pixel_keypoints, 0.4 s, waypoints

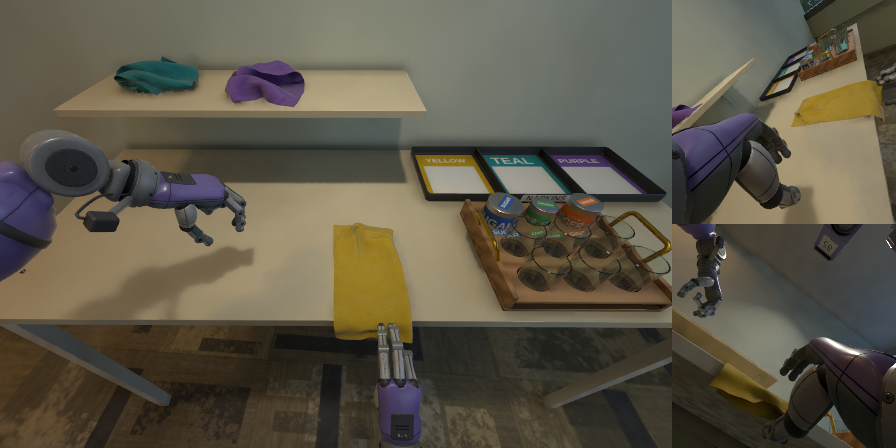R 86 213 495, 1 -63 78, 0 -78 -63, 66, tips 15 6 124, 24 87 125, 6 88 125, -10 40 66. L -202 12 494, 8 65 75, -79 50 -36, 40, tips 15 -19 125, 24 -74 126, 6 -75 125, -10 -40 66. Base. Head 0 46. Camera 1295, 0 -70 -72

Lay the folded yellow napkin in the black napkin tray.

R560767543547674535553636528t500500500i500499500m500500500r500500500 L354431500369523498402495502t500500500i500500500m500499500r500500500 B500500500
